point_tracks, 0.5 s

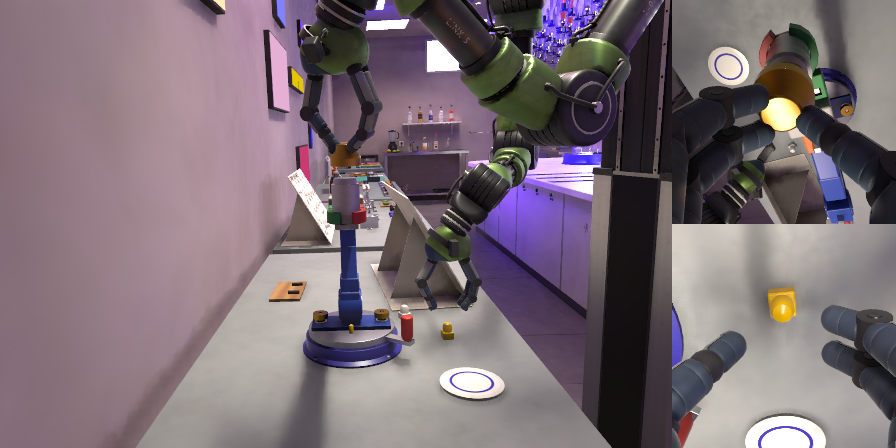R 223 154 988, 4 98 18, 100 -5 5, 44, tips 0 -31 146, 12 30 147, -12 30 146. L 11 -111 662, 12 96 27, -90 -1 43, 13, tips 0 16 145, 12 -17 145, -12 -12 145. Base. Camera 415, -4 -98 -18
0: (447.0, 241.7, 0.967)
1: (431.3, 301.6, 0.987)
2: (462.9, 299.7, 0.990)
3: (0.000, -0.031, 0.146)
4: (0.012, 0.030, 0.147)
5: (-0.012, 0.030, 0.146)
10: (332.1, 44.5, 0.630)
11: (331.9, 140.2, 0.669)
12: (354.5, 138.6, 0.655)
13: (0.000, 0.016, 0.145)
14: (0.012, -0.017, 0.145)
15: (-0.012, -0.012, 0.145)
base: (0.000, 0.000, 0.000)

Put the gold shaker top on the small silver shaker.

0: (447.1, 241.7, 0.967)
1: (431.3, 301.6, 0.986)
2: (462.9, 299.7, 0.990)
5: (-0.012, 0.030, 0.147)
10: (331.5, 47.7, 0.633)
11: (335.7, 142.5, 0.669)
12: (349.3, 141.6, 0.661)
13: (0.000, -0.010, 0.132)
14: (0.012, 0.008, 0.133)
15: (-0.012, 0.003, 0.139)
